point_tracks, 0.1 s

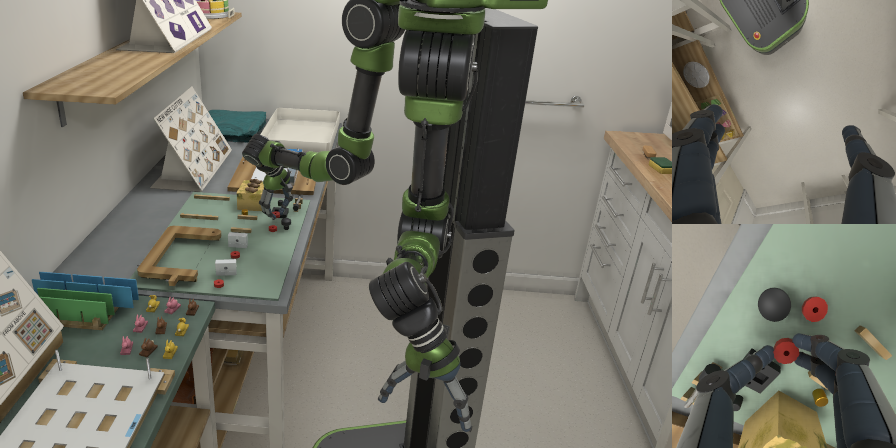R -192 -37 2025, -6 89 44, -77 24 -59, 19, tips 0 -18 144, 12 18 146, -12 18 147. L 155 318 1096, -4 86 51, 88 27 -38, 126, tips 0 75 145, 12 -74 147, -12 -74 147. Base. Camera 949, 3 -89 -46
0: (276.0, 176.8, 1.971)
1: (280.3, 210.1, 2.036)
2: (270.3, 212.8, 2.013)
3: (0.000, -0.018, 0.144)
4: (0.012, 0.018, 0.146)
5: (-0.012, 0.018, 0.147)
10: (432.1, 354.0, 1.035)
11: (464.6, 422.3, 1.068)
12: (385.6, 390.5, 1.124)
13: (0.000, 0.075, 0.145)
14: (0.012, -0.074, 0.147)
15: (-0.012, -0.074, 0.147)
base: (0.000, 0.000, 0.000)

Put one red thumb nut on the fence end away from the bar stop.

0: (275.9, 170.3, 1.962)
1: (278.3, 204.5, 2.023)
2: (272.1, 206.2, 2.008)
3: (0.000, -0.007, 0.140)
4: (0.012, 0.008, 0.143)
5: (-0.012, 0.009, 0.144)
10: (432.1, 354.0, 1.035)
11: (464.6, 422.4, 1.068)
12: (385.7, 390.6, 1.124)
